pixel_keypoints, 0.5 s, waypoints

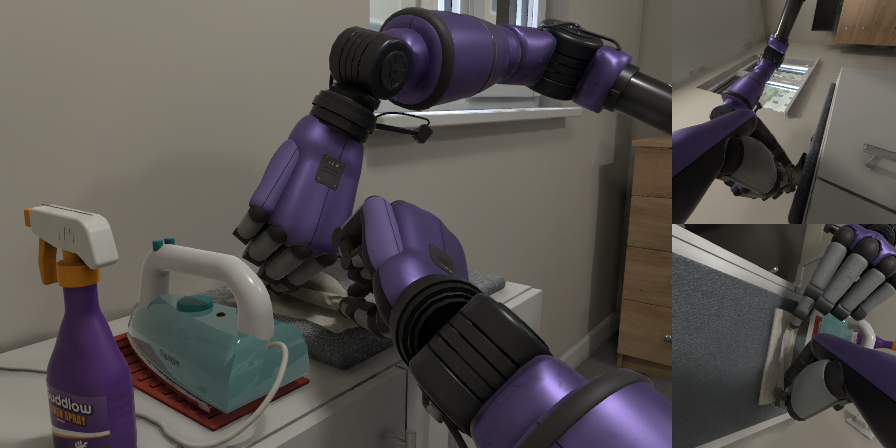R -97 73 897, -53 57 63, -4 72 -69, 0, tips 27 71 216, 29 95 218, 12 79 110, -18 76 98, -39 74 88. L 26 96 778, -52 31 80, -33 78 -52, 0, tips 26 -71 216, 29 -95 219, 12 -79 110, -18 -76 97, -39 -74 89. Camera 1112, -1 -98 -20

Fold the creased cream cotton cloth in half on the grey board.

R470513496432571499430586499t502520493i504478491m500500500r500500500l501500500 L574589499515628501520609500t504476491i504524490m500500500r500500500l501500500
